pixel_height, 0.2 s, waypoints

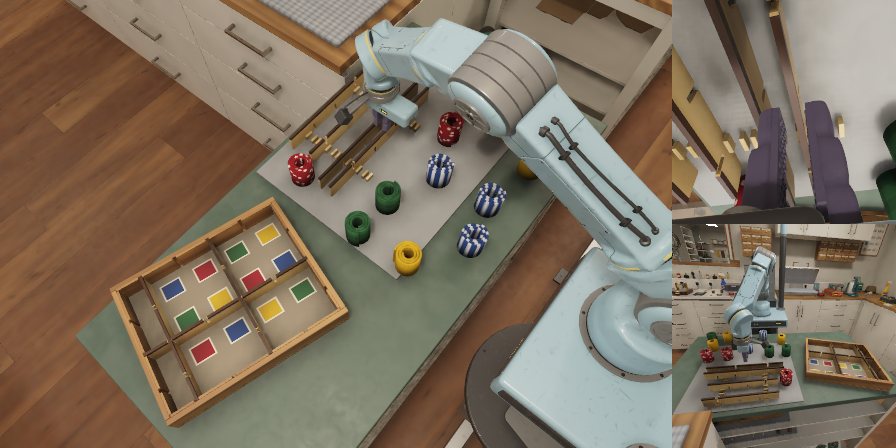R 36 817 646, -1 100 0, 76 0 -66, 12. Base. Camera 910, -6 89 44, 100 7 0

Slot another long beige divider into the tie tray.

R379124076500500499500 B500500500
